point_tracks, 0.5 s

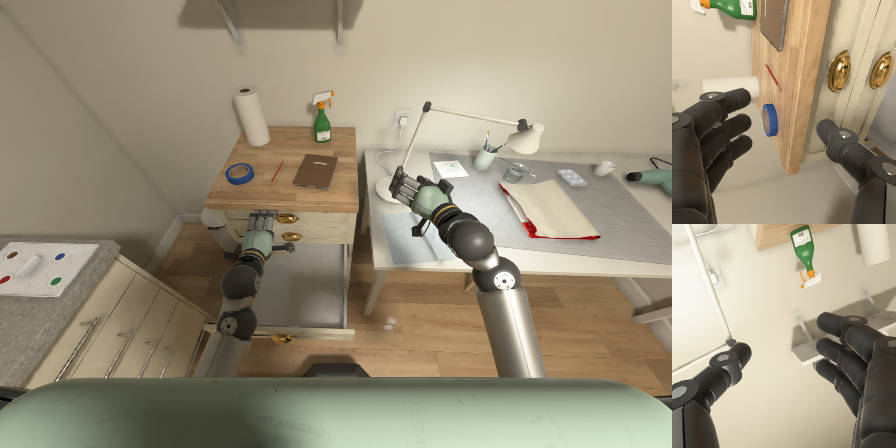R 196 -119 595, -25 -65 72, -95 0 -33, 55, tips 0 -38 145, 23 35 147, 0 35 147, -23 35 147. L -201 3 671, 0 -53 85, -1 85 53, 55, tips 0 37 144, 23 -36 146, 0 -36 146, -23 -35 147. Base. Head 0 52. Camera 1502, 0 -62 -79
0: (434.6, 204.8, 0.508)
1: (420.4, 179.1, 0.607)
2: (396.7, 177.3, 0.582)
3: (0.000, -0.038, 0.145)
4: (0.023, 0.035, 0.147)
5: (0.000, 0.035, 0.147)
6: (-0.023, 0.035, 0.147)
10: (256.1, 249.3, 0.569)
11: (269.8, 234.4, 0.691)
12: (266.2, 213.2, 0.651)
13: (0.000, 0.037, 0.144)
14: (0.023, -0.036, 0.146)
15: (0.000, -0.036, 0.146)
16: (-0.023, -0.035, 0.147)
base: (0.000, 0.000, 0.000)
head: (0.000, 0.907)

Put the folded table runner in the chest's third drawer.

0: (435.3, 204.8, 0.508)
1: (421.1, 179.2, 0.607)
2: (397.3, 177.3, 0.582)
3: (0.000, -0.037, 0.145)
5: (0.000, 0.036, 0.146)
6: (-0.023, 0.036, 0.146)
10: (256.7, 249.1, 0.569)
11: (270.3, 234.3, 0.691)
12: (266.7, 213.1, 0.651)
16: (-0.023, -0.036, 0.147)
base: (0.002, -0.074, -0.001)
head: (-0.002, 0.907)
